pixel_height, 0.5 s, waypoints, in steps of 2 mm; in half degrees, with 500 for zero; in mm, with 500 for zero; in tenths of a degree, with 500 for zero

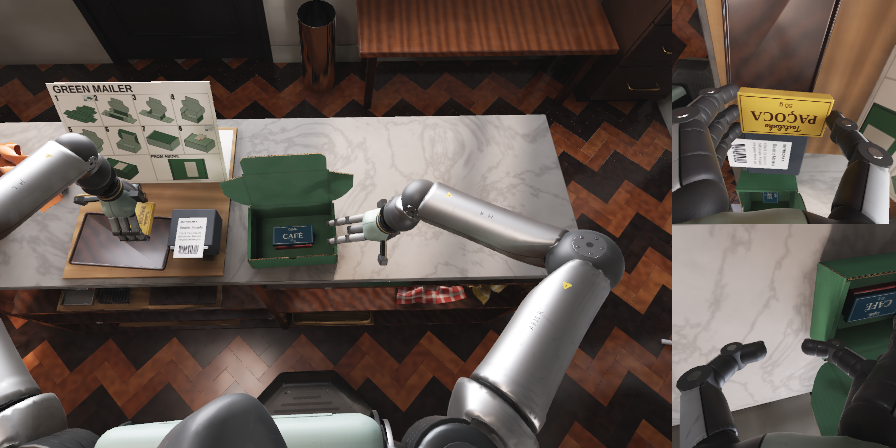R 91 973 399, -22 96 19, -97 -21 -8, 33, tips 0 -26 129, 23 102 129, 0 24 130, -23 102 129. L -501 952 432, 0 100 0, -3 0 100, 89, tips 0 54 146, 23 -53 147, 0 -53 147, -23 -53 147. Base. Camera 1940, 1 92 40, 100 -1 0

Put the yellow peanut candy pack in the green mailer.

R367232483500500500499t500500500i500500500m500500500r500499501 L189234496500433500485t500478499i500509500m500513500r500512500
